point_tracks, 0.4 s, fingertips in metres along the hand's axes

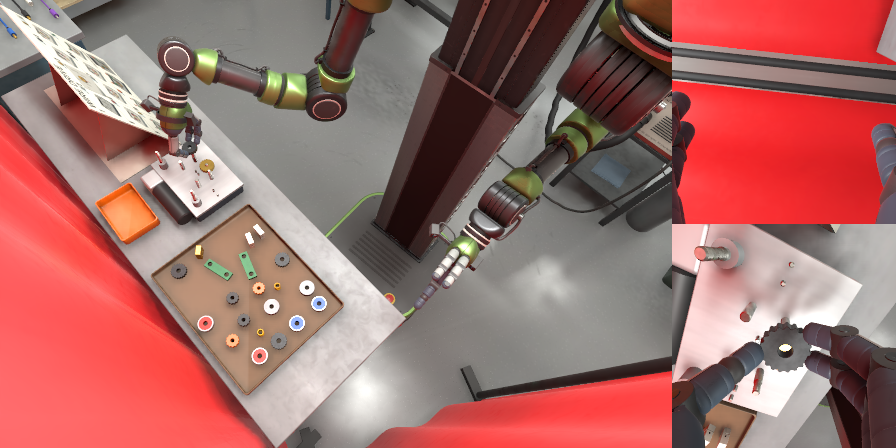R -372 -198 1056, -6 43 90, 28 -86 43, 28, tips 0 -23 145, 12 22 147, -12 22 147. L 186 132 824, -66 62 -43, -12 48 87, 126, tips 0 75 145, 12 -74 147, -12 -74 147. Base. Camera 1857, 7 -43 -90
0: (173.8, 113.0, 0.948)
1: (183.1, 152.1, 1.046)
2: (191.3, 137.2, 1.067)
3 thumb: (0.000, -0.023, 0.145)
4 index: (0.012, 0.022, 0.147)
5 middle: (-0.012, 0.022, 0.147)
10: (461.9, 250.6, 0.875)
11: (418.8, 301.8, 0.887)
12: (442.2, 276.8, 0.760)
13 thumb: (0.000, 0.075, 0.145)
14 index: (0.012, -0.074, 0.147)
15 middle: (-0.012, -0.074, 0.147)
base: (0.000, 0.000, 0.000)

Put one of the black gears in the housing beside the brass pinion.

0: (175.2, 115.3, 0.956)
1: (185.4, 151.3, 1.058)
2: (191.2, 141.0, 1.072)
3 thumb: (0.000, -0.016, 0.143)
4 index: (0.012, 0.016, 0.145)
5 middle: (-0.012, 0.016, 0.145)
10: (462.0, 250.8, 0.875)
11: (419.0, 302.1, 0.887)
12: (442.2, 277.1, 0.760)
